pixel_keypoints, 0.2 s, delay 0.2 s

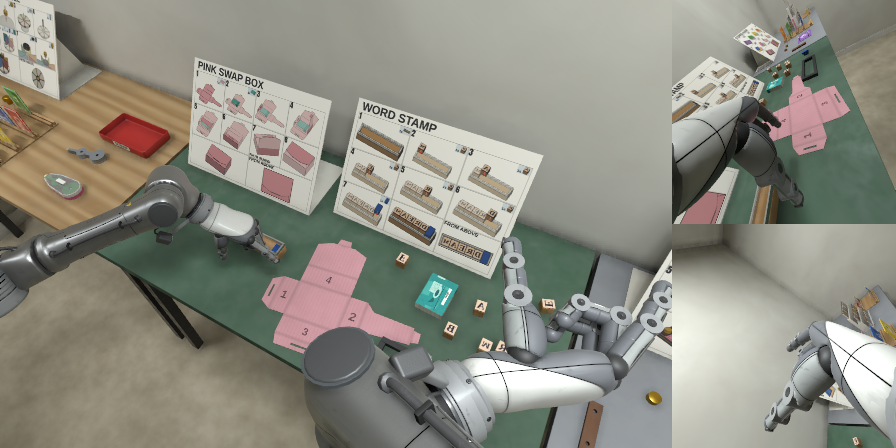R 216 39 391, 44 -77 47, 90 32 -31, 74, tips 9 -10 133, 17 112 134, 6 47 80, -11 44 71. L -192 76 989, 13 64 76, -99 0 17, 73, tips 9 10 133, 16 -112 134, 6 -47 80, -10 -43 72. Base. Camera 918, -6 -61 -79

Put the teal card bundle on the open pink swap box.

R716761501692540499801594502t500500500i500500500m500500500r500500500 L382508522383554524420560516t500500500i500500501m500500500r500501501 B500500500
